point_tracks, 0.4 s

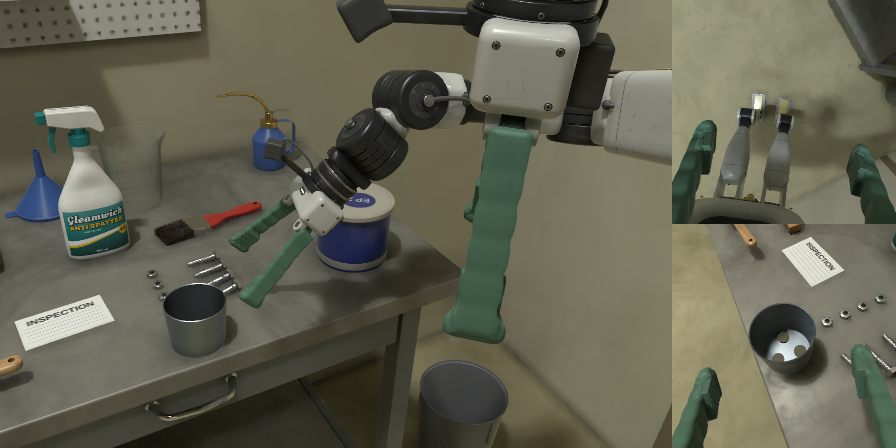R -128 62 879, -71 68 21, -24 -50 83, 124. L 99 23 416, -4 86 51, 26 -48 84, 124. Camera 627, 4 -86 -51
0: (304.0, 209.5, 0.854)
1: (251.6, 297.4, 0.819)
2: (239.6, 240.3, 0.938)
10: (515.7, 84.3, 0.355)
11: (487.6, 208.4, 0.476)
12: (473.6, 324.2, 0.356)

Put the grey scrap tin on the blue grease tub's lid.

0: (272.6, 244.4, 0.870)
1: (219.9, 332.0, 0.836)
2: (212.1, 271.5, 0.955)
10: (514.7, 84.5, 0.355)
11: (487.0, 208.5, 0.476)
12: (472.7, 324.3, 0.356)
